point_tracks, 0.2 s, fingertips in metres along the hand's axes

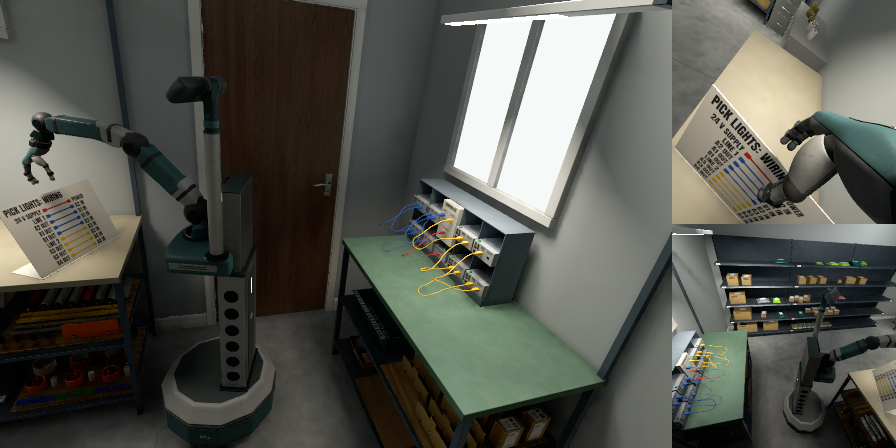R -1194 -182 1498, 20 90 39, -98 15 14, 67, tips 15 6 124, 21 88 125, 4 88 125. Base. Camera 918, 10 -91 -41
0: (26.2, 149.5, 1.451)
1: (51.0, 176.4, 1.492)
2: (32.5, 180.1, 1.504)
3 thumb: (0.015, 0.006, 0.124)
4 index: (0.021, 0.088, 0.125)
5 middle: (0.004, 0.088, 0.125)
base: (0.000, 0.000, 0.000)

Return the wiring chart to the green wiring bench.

0: (24.1, 148.1, 1.473)
1: (48.1, 174.9, 1.513)
2: (30.2, 178.2, 1.527)
3 thumb: (0.015, 0.006, 0.125)
5 middle: (0.004, 0.089, 0.125)
